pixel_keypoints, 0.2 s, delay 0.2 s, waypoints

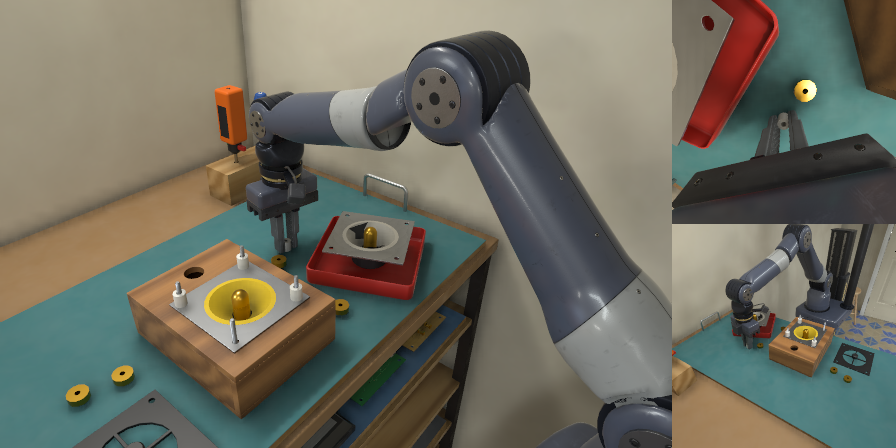R -87 31 862, 0 85 52, -79 32 -52, 15. Camera 511, 0 -85 -53

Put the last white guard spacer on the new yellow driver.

R443387463452482464444490468
